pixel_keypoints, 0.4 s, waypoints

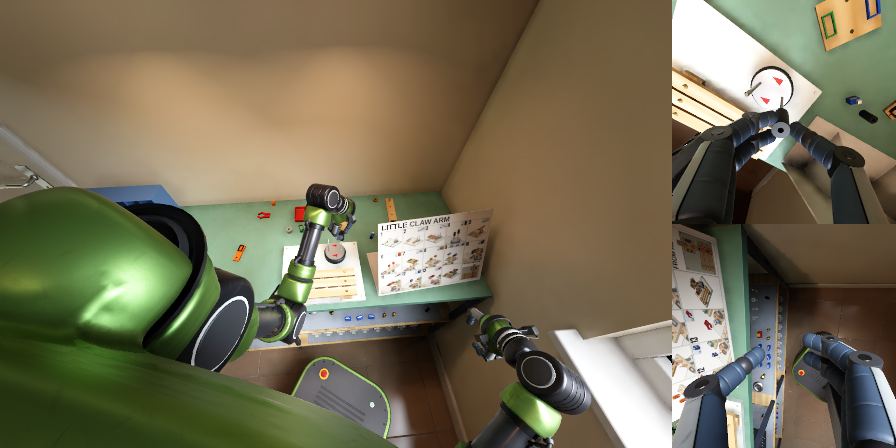R 385 301 618, 13 41 90, 21 88 -43, 41, tips 0 -30 145, 12 28 147, -12 29 147. L 25 31 836, 1 62 79, 83 -45 34, 12, tips 0 14 145, 12 -15 146, -12 -15 146. Base. Camera 1655, 0 -61 -79

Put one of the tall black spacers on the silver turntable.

R660663501633645498642677504t500501500i500500500m500501500 L506483515508512511503516516t500496498i500505498m500504499 B500500500
